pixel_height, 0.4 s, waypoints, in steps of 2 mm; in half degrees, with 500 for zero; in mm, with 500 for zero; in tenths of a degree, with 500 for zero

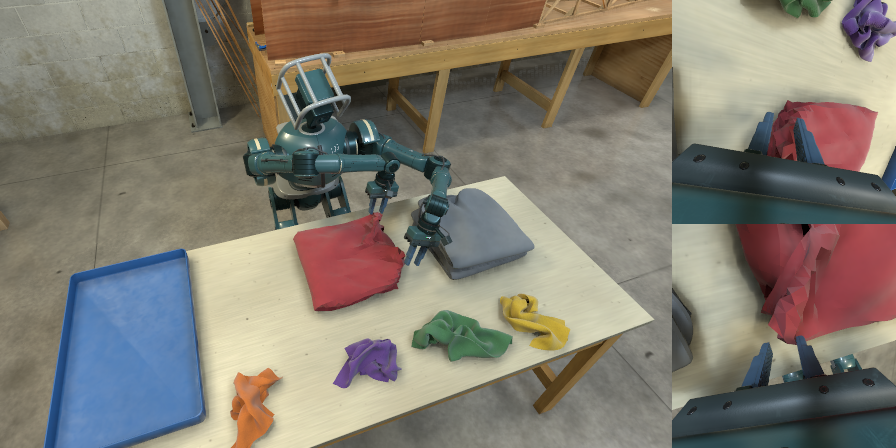R 155 1040 1136, -15 98 -10, -93 -18 -32, 34. L 256 1031 874, -28 91 -32, -89 -37 -27, 30. Base. Camera 1938, 0 70 71, 100 0 0

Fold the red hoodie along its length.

R369187503503500495500 L420232509511498477500
